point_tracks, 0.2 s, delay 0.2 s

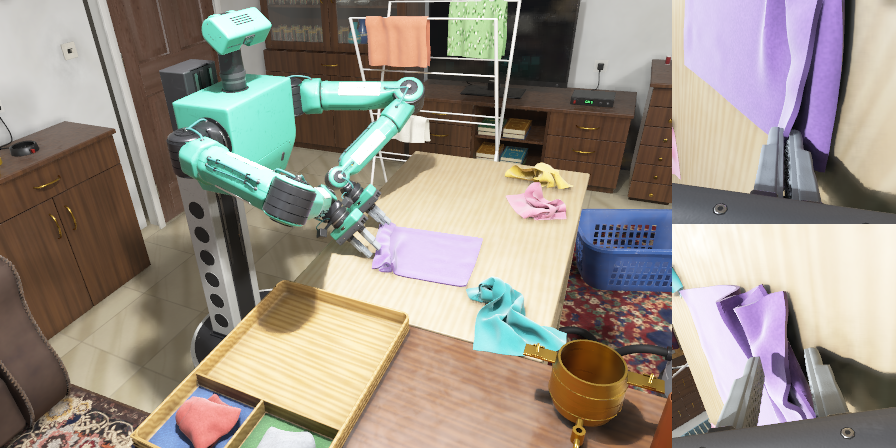R 107 75 1552, 72 69 6, -56 54 63, 34. L 159 -7 1688, 75 65 11, -58 57 59, 3. Base. Camera 1668, -7 -86 -51
0: (342.0, 220.3, 1.546)
1: (377.0, 243.9, 1.535)
2: (365.8, 253.2, 1.569)
10: (357.0, 196.0, 1.674)
11: (382.7, 222.7, 1.694)
12: (387.2, 218.7, 1.681)
base: (0.000, 0.000, 0.000)

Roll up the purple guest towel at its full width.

0: (341.9, 220.2, 1.546)
1: (376.9, 243.8, 1.535)
2: (365.7, 253.1, 1.569)
10: (353.5, 188.4, 1.671)
11: (379.4, 215.2, 1.691)
12: (383.7, 211.2, 1.678)
